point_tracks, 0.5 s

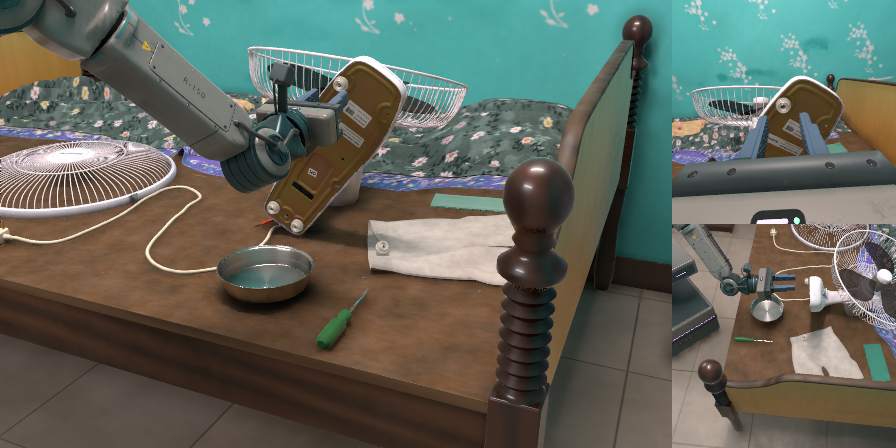R -13 -188 1071, 39 -48 78, 92 14 -37, 37. Camera 1007, -2 -92 -39
0: (290.8, 128.0, 0.977)
1: (309.0, 96.3, 1.082)
2: (343.7, 99.1, 1.061)

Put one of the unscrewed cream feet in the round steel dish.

0: (297.0, 121.1, 0.994)
1: (314.5, 90.5, 1.098)
2: (348.7, 93.2, 1.077)
